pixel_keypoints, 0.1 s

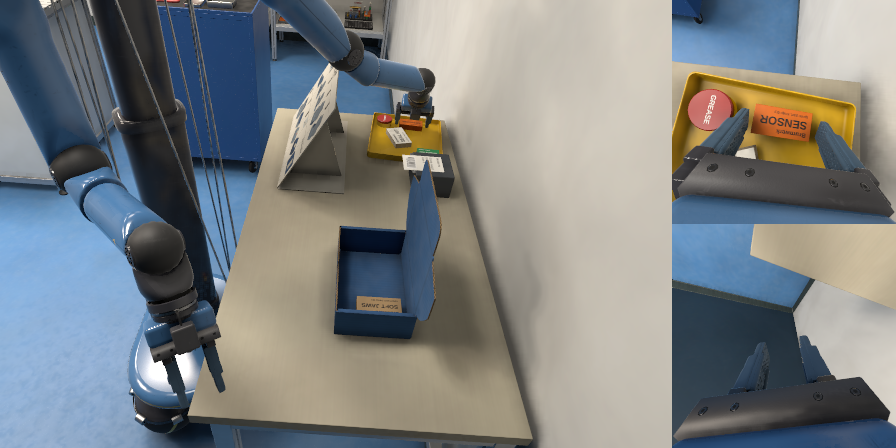R -202 247 675, 23 96 18, 87 -28 39, 44. L 265 -358 1571, 2 32 95, 99 13 -6, 94. Base. Camera 1677, 6 -74 -67

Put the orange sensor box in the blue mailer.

L580319503591351503558346503 B500500500
